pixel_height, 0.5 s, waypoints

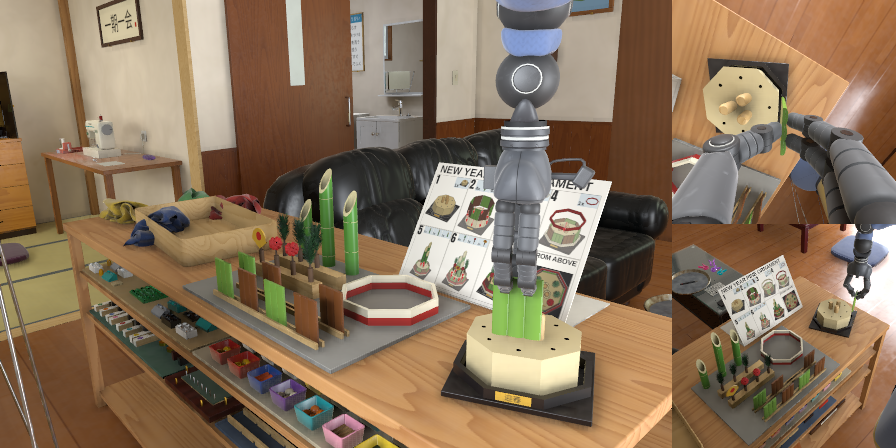R 239 274 719, -1 100 -3, -43 -3 -90, 2, tips 0 -12 176, 15 12 178, -15 12 177. Camera 476, -1 25 97, 100 4 0

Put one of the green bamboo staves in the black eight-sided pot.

R516315142500500500499t500512495i500489496m500489496
